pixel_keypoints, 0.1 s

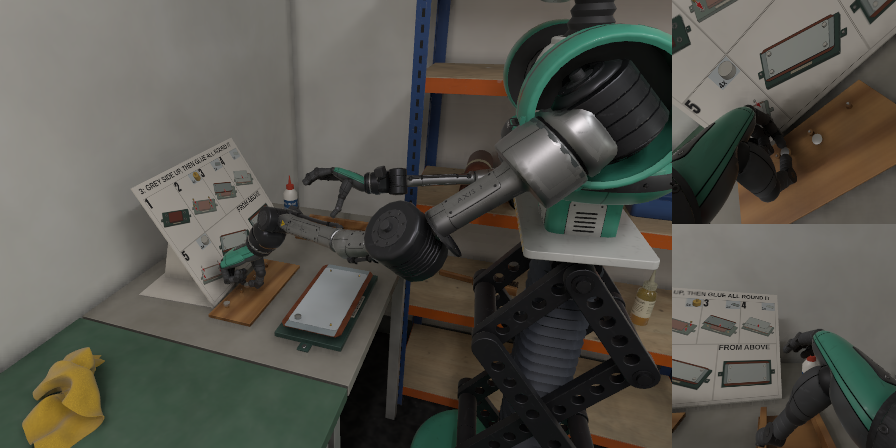R -49 -77 1235, -79 61 8, -57 -77 30, 96, tips 15 -23 117, 21 97 124, 4 111 124, -13 106 120, -28 114 95. L -206 145 1024, 0 91 42, 92 17 -36, 2, tips 18 -33 106, 19 -58 108, 7 -43 70, -10 -40 63, -21 -39 56. Base. Camera 579, -1 -90 -43

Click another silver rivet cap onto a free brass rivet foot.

R515417500t500500500i500500500m500499500l500500500 L414512497421583498415580496t500496498i501505498m500500498r500500497l500500498 B500500500
